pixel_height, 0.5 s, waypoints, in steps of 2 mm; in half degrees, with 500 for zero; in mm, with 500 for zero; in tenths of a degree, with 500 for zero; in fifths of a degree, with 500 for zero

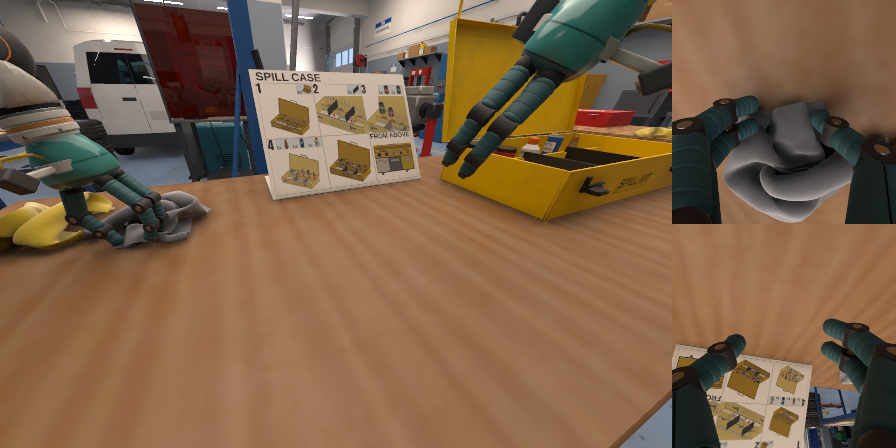R 173 62 285, -30 91 30, -71 0 -71, 70, tips 0 -44 146, 12 43 147, -12 43 147. L -323 190 303, 20 98 6, -98 20 -7, 47, tips 0 33 146, 12 -30 146, -12 -31 146. Base. Head 0 30. Camera 1064, 0 50 87, 100 0 0

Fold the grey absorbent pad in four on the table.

R474152501500500500501t500500500i500500500m500500500 L133236434498499503502t500501500i500500500m500500500 B500500500
